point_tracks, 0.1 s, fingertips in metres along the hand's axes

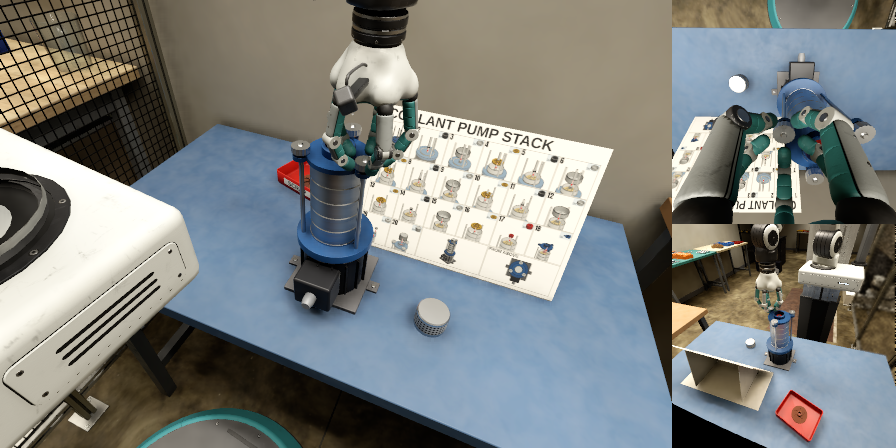R 41 -95 501, -4 73 68, -25 -67 70, 37, tips 0 -26 146, 25 -8 146, 15 22 146, -15 22 147, -25 -9 146. Base. Camera 584, 3 -73 -68
0: (374.0, 65.6, 0.419)
1: (371.1, 165.9, 0.481)
2: (358.6, 144.1, 0.521)
3 thumb: (0.000, -0.026, 0.146)
4 index: (0.025, -0.008, 0.146)
5 middle: (0.015, 0.022, 0.146)
6 ring: (-0.015, 0.022, 0.147)
7 little: (-0.025, -0.009, 0.146)
base: (0.000, 0.000, 0.000)

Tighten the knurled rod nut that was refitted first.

0: (373.4, 71.2, 0.423)
1: (370.2, 169.1, 0.486)
2: (358.7, 148.7, 0.523)
3 thumb: (0.000, -0.024, 0.146)
4 index: (0.023, -0.007, 0.146)
5 middle: (0.014, 0.019, 0.146)
6 ring: (-0.014, 0.019, 0.147)
7 little: (-0.022, -0.007, 0.146)
